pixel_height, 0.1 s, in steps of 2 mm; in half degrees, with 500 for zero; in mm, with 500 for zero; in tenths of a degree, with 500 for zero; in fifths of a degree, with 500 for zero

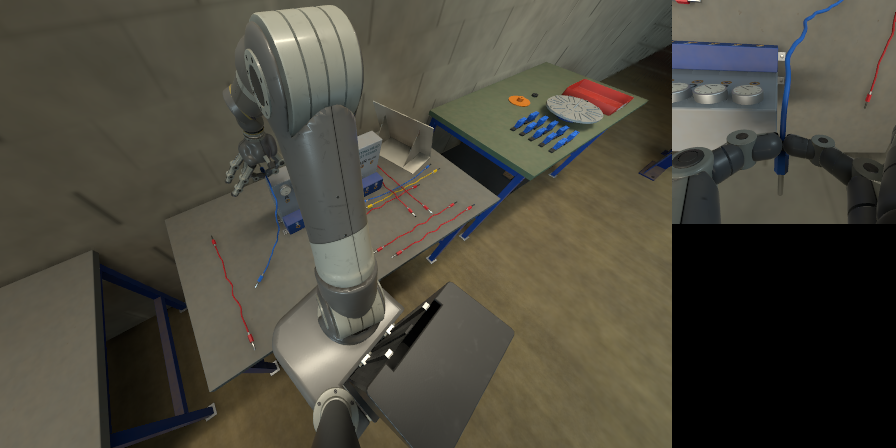R -251 567 580, -11 99 9, -85 -4 -53, 0, tips 0 -14 158, 30 117 163, 0 10 160, -30 117 162. Base. Head -44 56. Camera 1698, 0 83 55, 100 0 0

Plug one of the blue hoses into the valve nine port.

R282173566498499498499t500504498i500503497m500494497r500500500 B500500500
